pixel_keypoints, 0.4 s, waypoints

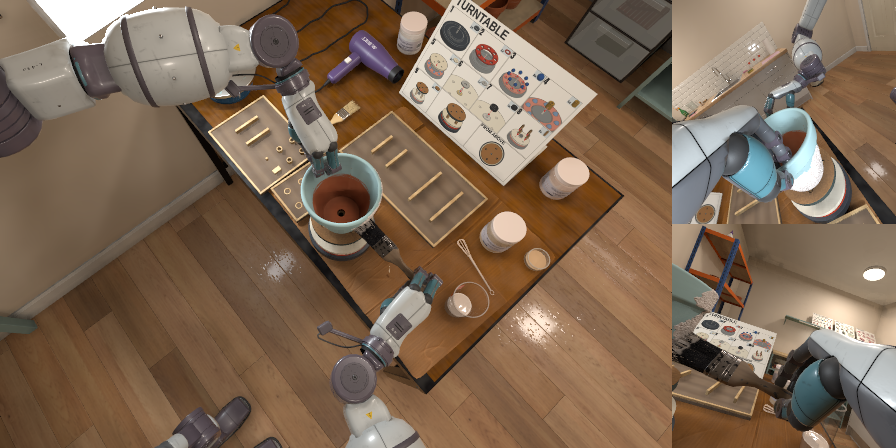R 172 126 807, 38 -33 86, 64 -59 -50, 14, tips 20 42 152, 33 76 153, 8 76 153. L -36 -124 789, 10 44 89, -61 -68 40, 0, tips 21 -46 152, 33 -65 154, 9 -66 153. Base. Camera 1695, -1 -34 -94

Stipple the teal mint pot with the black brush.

R573641498581599494588591502t503522493i499490497m500490496 L475356499480408500485417500t502479493i498508497m498510495 B500500500
